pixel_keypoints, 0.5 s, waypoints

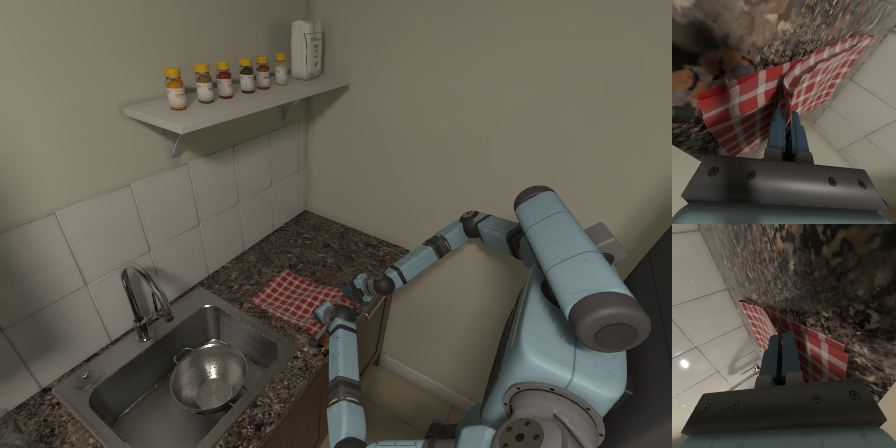R 44 254 1374, -73 23 64, 45 87 21, 3. L -59 325 1249, -45 22 86, -58 -81 -10, 3. Camera 1921, 6 -84 -54

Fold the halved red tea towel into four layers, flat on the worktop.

R540605505514606505515609503 L503648504486645504488649503
